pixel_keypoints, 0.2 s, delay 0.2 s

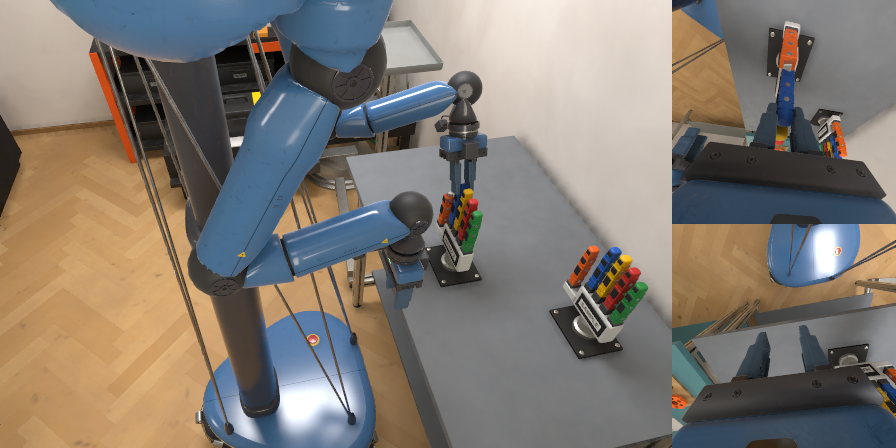R 123 138 957, -1 70 72, -22 -70 68, 43. L 295 -86 1116, 8 92 38, 98 -15 15, 22. Base. Camera 1770, 1 -70 -72

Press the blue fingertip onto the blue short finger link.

R565543500564620500555583500 L625366498637440500612444497 B500500500
